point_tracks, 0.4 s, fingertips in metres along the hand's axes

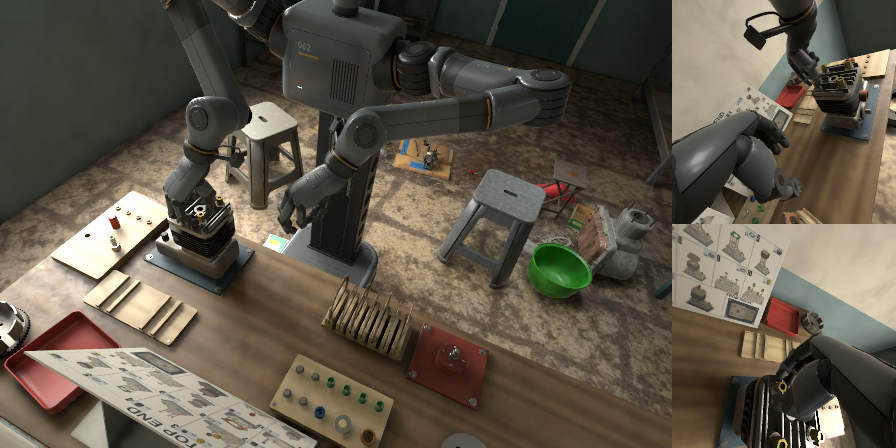R -292 -22 855, 7 58 81, -81 51 -29, 21, tips 16 28 123, 25 64 124, 6 66 124, -13 42 61. L -64 -10 816, -9 68 72, 86 -31 40, 47, tips 17 -15 124, 26 -78 125, 6 -78 125, -13 -40 66. Base. Camera 832, 9 -69 -72
0: (177.3, 175.0, 0.758)
1: (207.8, 208.2, 0.861)
2: (190.5, 217.7, 0.849)
3 thumb: (0.016, 0.028, 0.123)
4 index: (0.025, 0.064, 0.124)
5 middle: (0.006, 0.066, 0.124)
6 ring: (-0.013, 0.042, 0.061)
10: (306.0, 173.0, 0.730)
11: (318.1, 213.4, 0.830)
12: (288.8, 223.4, 0.803)
13 thumb: (0.017, -0.015, 0.124)
14 index: (0.026, -0.078, 0.125)
15 middle: (0.006, -0.078, 0.125)
16 ring: (-0.013, -0.040, 0.066)
base: (0.000, 0.000, 0.000)

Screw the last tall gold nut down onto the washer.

0: (186.6, 179.1, 0.755)
1: (201.9, 204.7, 0.868)
2: (197.4, 220.8, 0.847)
3 thumb: (0.017, 0.028, 0.123)
4 index: (0.026, 0.065, 0.125)
6 ring: (-0.013, 0.040, 0.067)
10: (305.6, 173.3, 0.730)
11: (317.8, 213.6, 0.830)
12: (288.5, 223.7, 0.803)
13 thumb: (0.016, -0.015, 0.124)
14 index: (0.026, -0.079, 0.125)
15 middle: (0.006, -0.079, 0.125)
